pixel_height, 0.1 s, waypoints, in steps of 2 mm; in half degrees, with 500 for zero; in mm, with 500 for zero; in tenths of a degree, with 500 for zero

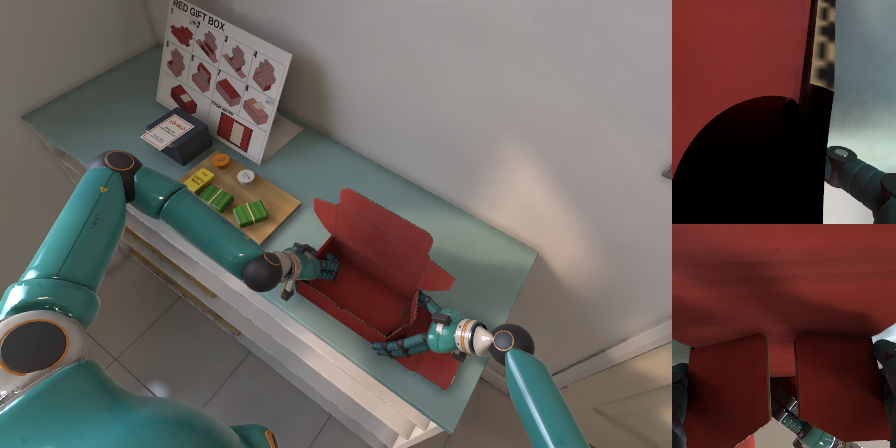R 184 796 305, -66 63 41, -54 -2 -84, 126, tips 0 -77 145, 12 73 147, -12 76 145. L 26 803 455, 50 69 53, -80 12 59, 10, tips 0 14 128, 12 -14 130, -12 -14 130. Base. Camera 1645, 5 82 56, 100 -7 0

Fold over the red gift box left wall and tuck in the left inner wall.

R397318425501501499493t500506502i500492503m500497501 L323256421504498499490t500489494i500508495m500508495 B500500500
